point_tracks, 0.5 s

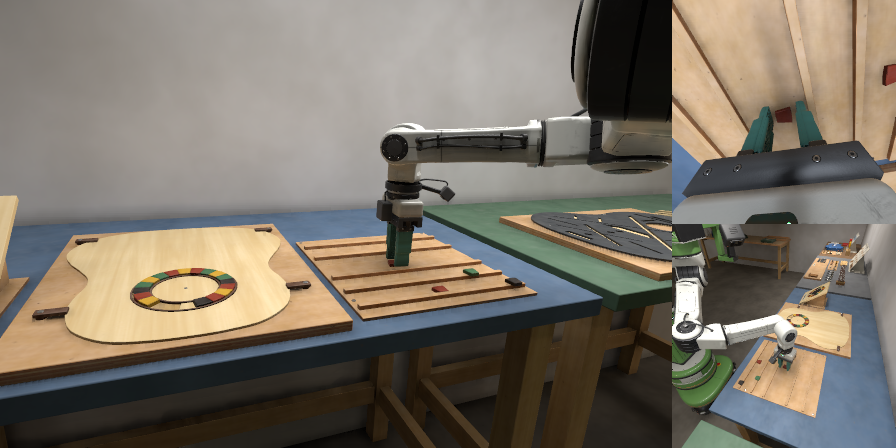R 123 65 853, -4 96 27, 24 27 -93, 34. Base. Camera 295, 4 -96 -27
0: (401.3, 197.0, 0.821)
1: (391.5, 251.1, 0.878)
2: (401.5, 260.1, 0.828)
base: (0.000, 0.000, 0.000)

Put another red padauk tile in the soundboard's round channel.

0: (401.0, 198.5, 0.822)
1: (393.0, 254.1, 0.869)
2: (399.1, 259.7, 0.838)
